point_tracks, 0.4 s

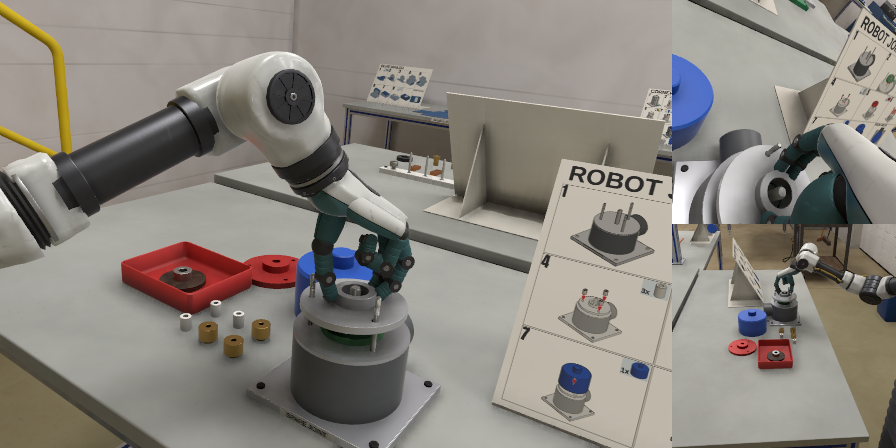R 20 67 575, -8 94 33, 93 -5 36, 38, tips 15 20 124, 23 73 125, 6 73 125, -10 43 56, -22 41 51. Base. Camera 387, 8 -94 -33
0: (365.7, 176.8, 0.535)
1: (328.8, 288.4, 0.564)
2: (378.7, 283.6, 0.585)
3: (0.015, 0.020, 0.124)
4: (0.023, 0.073, 0.125)
5: (0.006, 0.073, 0.125)
6: (-0.010, 0.043, 0.056)
7: (-0.022, 0.041, 0.051)
base: (0.000, 0.000, 0.000)

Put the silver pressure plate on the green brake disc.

0: (364.0, 185.7, 0.538)
1: (334.1, 295.6, 0.570)
2: (371.0, 291.8, 0.586)
3: (0.019, 0.047, 0.117)
4: (0.022, 0.060, 0.122)
5: (0.006, 0.059, 0.120)
6: (-0.010, 0.042, 0.056)
7: (-0.022, 0.041, 0.050)
